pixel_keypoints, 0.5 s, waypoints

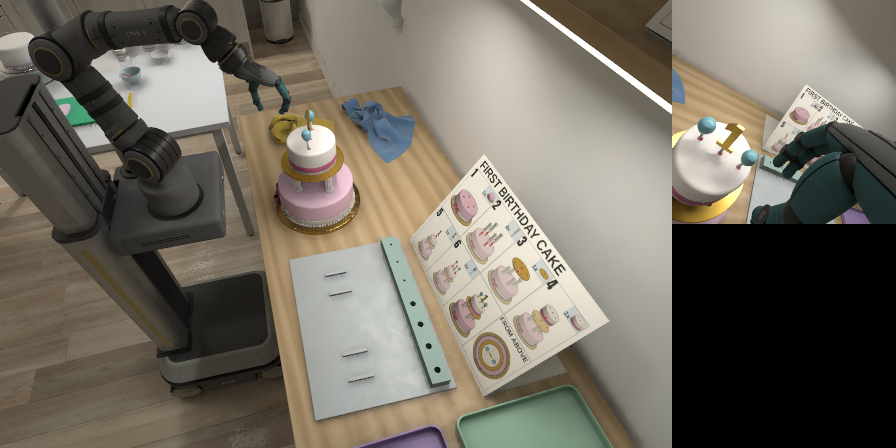R -142 -259 897, 6 61 79, 98 12 -16, 38, tips 13 14 105, 20 65 105, 5 64 105. Base. Camera 882, -4 -63 -77

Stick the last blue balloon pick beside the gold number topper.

done
